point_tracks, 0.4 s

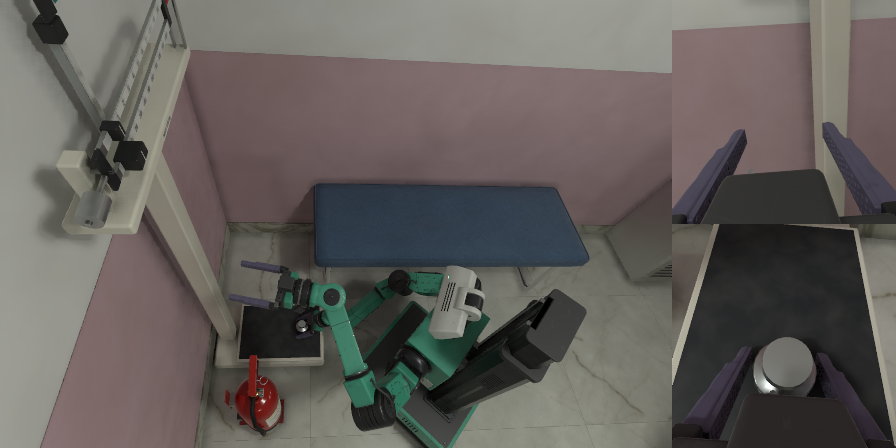R -162 458 1640, -70 41 58, -1 -83 56, 66. L -234 138 916, -98 -18 3, 17 -81 57, 80. Camera 1750, 8 -56 -82
0: (316.6, 320.2, 1.570)
1: (297.8, 337.0, 1.616)
2: (298.6, 317.7, 1.664)
10: (287.3, 288.6, 0.912)
11: (245.6, 261.8, 0.944)
12: (232.9, 298.2, 0.887)

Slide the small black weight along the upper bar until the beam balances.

0: (317.4, 320.1, 1.569)
1: (298.4, 338.5, 1.611)
2: (299.4, 316.1, 1.667)
10: (287.1, 288.6, 0.913)
11: (245.4, 261.8, 0.945)
12: (232.7, 298.3, 0.888)
